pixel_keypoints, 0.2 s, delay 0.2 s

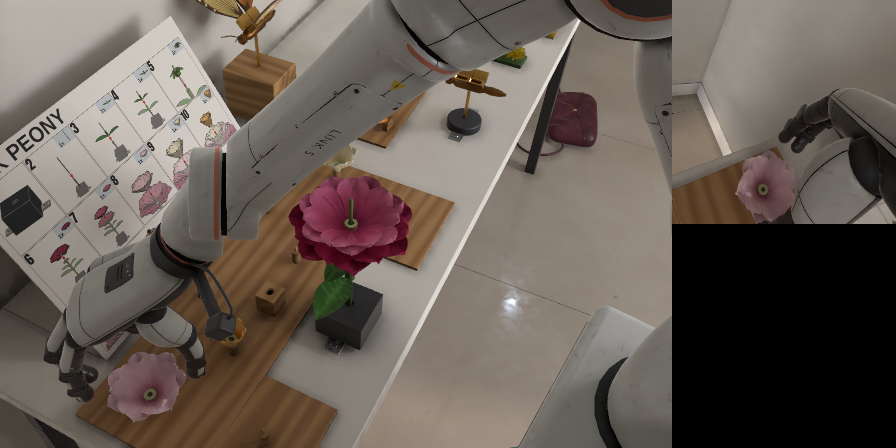R -231 176 800, 1 68 73, -99 11 -9, 105, tips 21 4 177, 33 132 178, 9 130 178, -14 57 94, -30 55 84. Camera 1540, 0 -68 -73

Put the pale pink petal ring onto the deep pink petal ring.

R285648527359721524259741525t500501500i500500500m500498500r500500500l500500500
